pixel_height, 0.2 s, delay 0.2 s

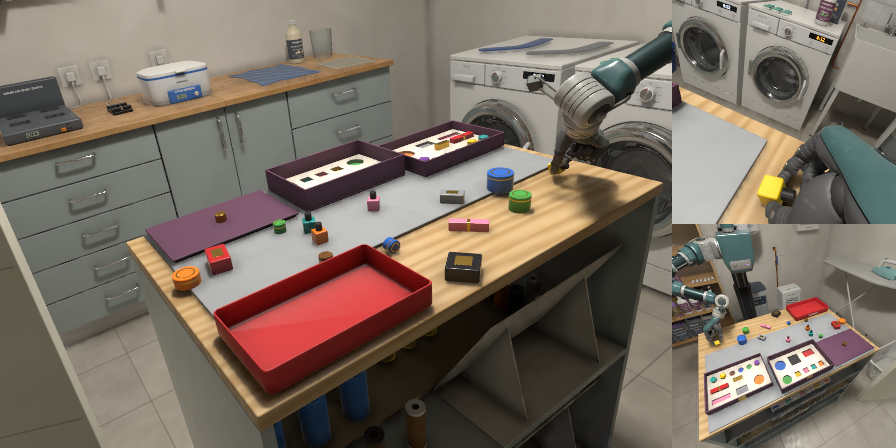R 422 417 999, -21 92 32, 78 -4 62, 10, tips 15 29 124, 15 64 125, 6 44 64, -10 41 57, -22 41 52. Base. Camera 449, -5 45 89, 99 10 0

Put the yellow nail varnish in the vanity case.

R561162036473495475490t501509497i502490497m500501499r499502498l500500500
